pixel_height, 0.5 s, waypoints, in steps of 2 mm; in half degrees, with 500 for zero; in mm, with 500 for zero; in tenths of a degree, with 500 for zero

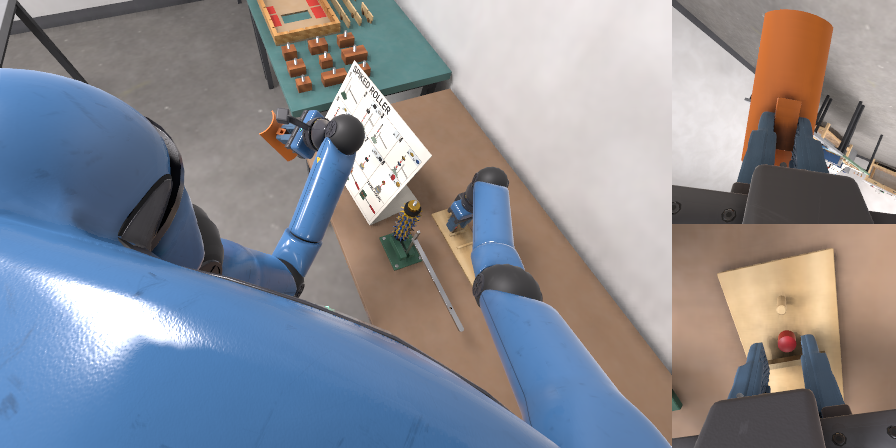R 373 814 412, 0 100 0, 95 0 32, 30. L -124 547 524, -63 56 54, -44 32 -84, 17. Base. Camera 1631, 0 89 45, 100 0 0

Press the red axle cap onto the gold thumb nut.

R454225403501500500497 L285134542500500500492 B500500500
